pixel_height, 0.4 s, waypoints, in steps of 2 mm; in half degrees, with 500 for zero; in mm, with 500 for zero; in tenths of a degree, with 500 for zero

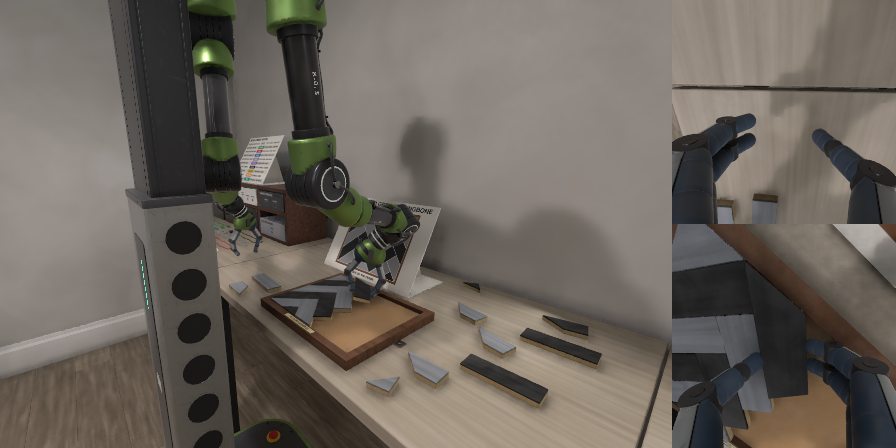R 75 393 883, -18 98 2, 98 19 -9, 43, tips 0 -30 145, 12 30 147, -12 30 147. L -367 374 1229, -2 100 -2, 82 3 57, 59, tips 0 39 146, 12 -38 146, -12 -38 146. Base. Camera 1235, 0 21 98, 100 1 0

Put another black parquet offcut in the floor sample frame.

R362288420500500500486t500499500i500499500m500499500 L245249430500500500501t500500500 B500500500
